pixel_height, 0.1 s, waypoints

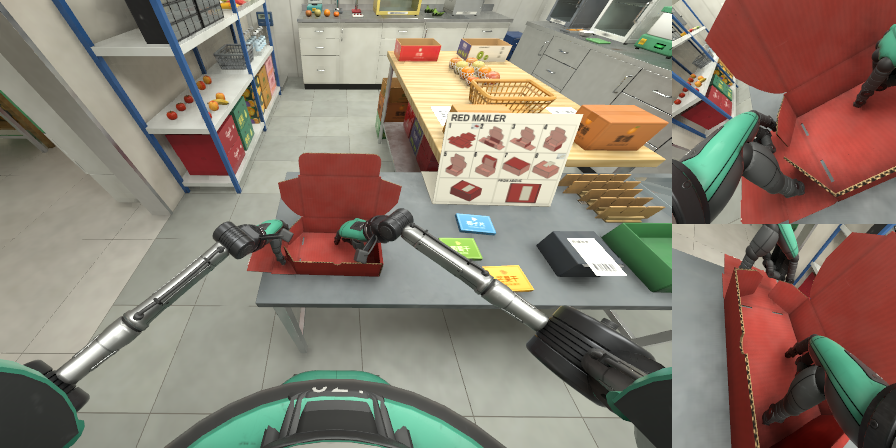R 39 570 371, -1 100 2, -77 -2 64, 64, tips 14 -9 124, 14 97 126, 6 45 63, -11 43 56, -22 42 51. L -151 557 378, 21 98 3, -3 4 -100, 57, tips 15 2 124, 15 -96 125, 6 -43 75, -10 -40 66, -21 -39 59. Base. Head 0 47. Camera 585, 0 77 64, 100 0 0

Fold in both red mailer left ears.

R349254000499499499485t502517503i501487502m500499501r500500500l501499500 L305245028500500500501t500500500m500500500r500500500l500500500 B500500500 E500499
